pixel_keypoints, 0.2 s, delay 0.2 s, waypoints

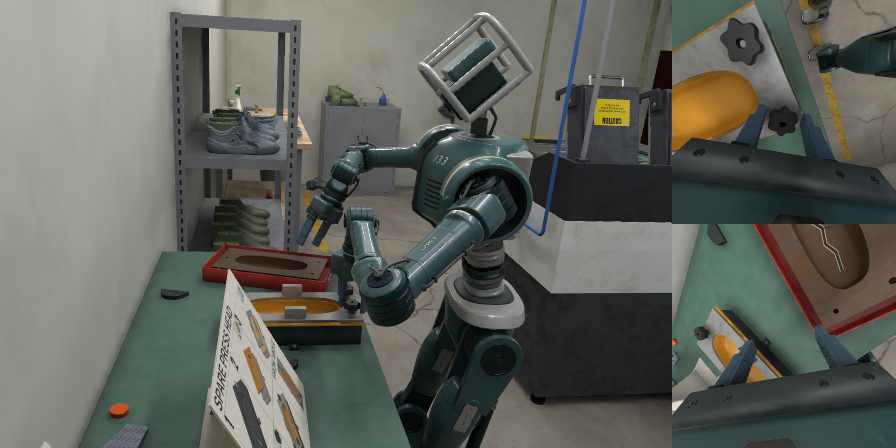R -72 46 1550, -46 87 15, 43 7 90, 80. L 40 189 1352, -6 95 32, 87 21 -45, 47. Base. Camera 697, 6 -95 -31

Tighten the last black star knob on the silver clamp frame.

R493466500 L520549500528624501504613499 B500500500
